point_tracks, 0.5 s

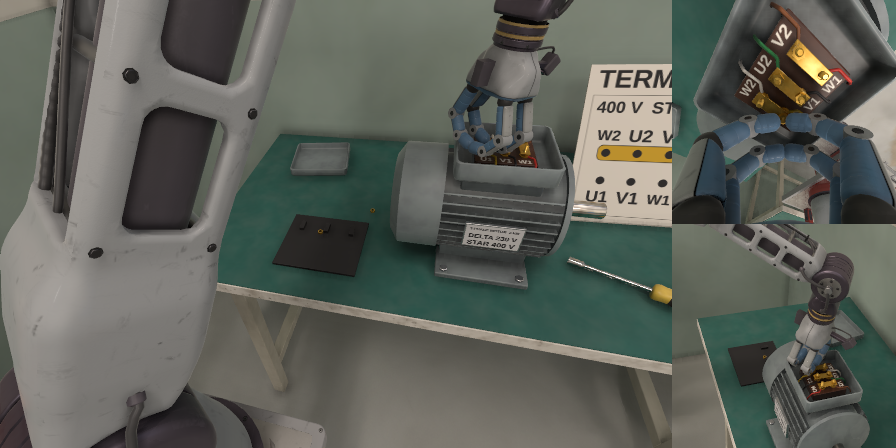R 222 -116 551, -6 76 64, 43 60 -67, 5, tips 19 -11 130, 18 10 130, -18 6 130, -18 -6 130. Base. Camera 535, -7 -73 -68
0: (505.8, 68.1, 0.473)
1: (472.0, 145.0, 0.559)
2: (483.0, 152.2, 0.542)
3: (0.019, -0.011, 0.130)
4: (0.018, 0.010, 0.130)
5: (-0.018, 0.006, 0.130)
6: (-0.018, -0.006, 0.130)
base: (0.000, 0.000, 0.000)

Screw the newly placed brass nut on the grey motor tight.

0: (510.6, 75.6, 0.464)
1: (472.4, 143.4, 0.564)
2: (476.9, 151.6, 0.551)
3: (0.019, -0.008, 0.129)
4: (0.018, 0.004, 0.127)
5: (-0.018, 0.003, 0.128)
6: (-0.018, -0.003, 0.128)
